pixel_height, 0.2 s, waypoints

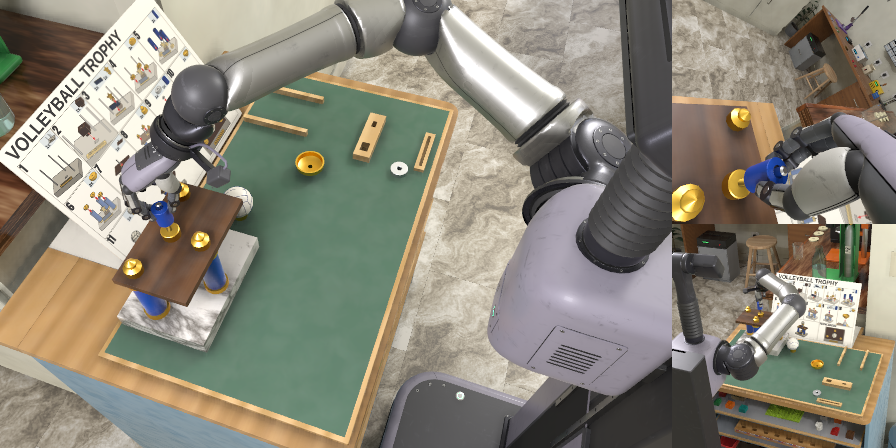R -250 638 461, 0 100 0, -96 0 -27, 12, tips 13 25 104, 20 50 105, 5 49 105, -9 36 47. Base. Camera 866, 0 83 56, 100 1 0

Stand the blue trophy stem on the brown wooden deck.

R160211221500500500488t503513496i498491497m500495498r500500500 B500500500
